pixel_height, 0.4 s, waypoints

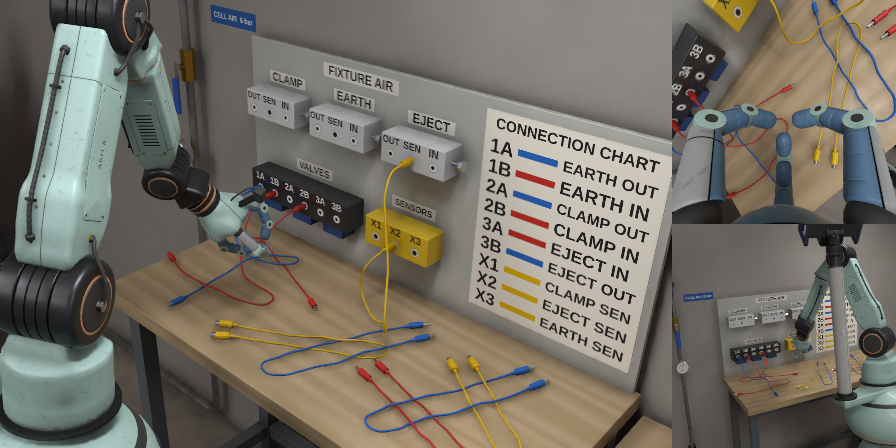R -134 706 1275, 59 74 32, -40 61 -69, 21, tips 0 -18 133, 16 9 133, -16 9 133. Base. Camera 880, 0 46 89, 100 0 0

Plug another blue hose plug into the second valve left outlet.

R318286144506529509501i501501500m500501500 B500500500
